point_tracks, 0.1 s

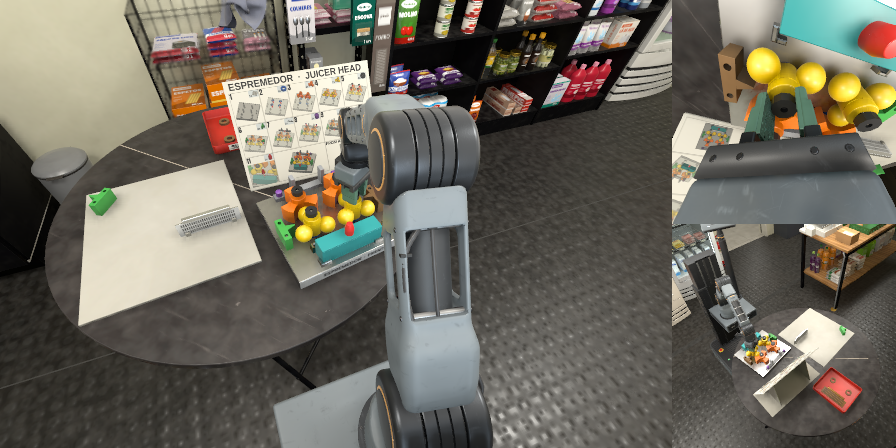R 44 -75 798, 0 66 75, -58 61 -54, 28. Base. Head -20 49. Camera 665, 0 -66 -75
0: (355.3, 152.1, 0.708)
1: (358.4, 187.0, 0.811)
2: (347.6, 198.1, 0.785)
base: (0.000, 0.000, 0.000)
head: (-0.350, 0.850)

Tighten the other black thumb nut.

0: (354.3, 152.6, 0.710)
1: (355.7, 191.4, 0.803)
2: (348.8, 194.2, 0.797)
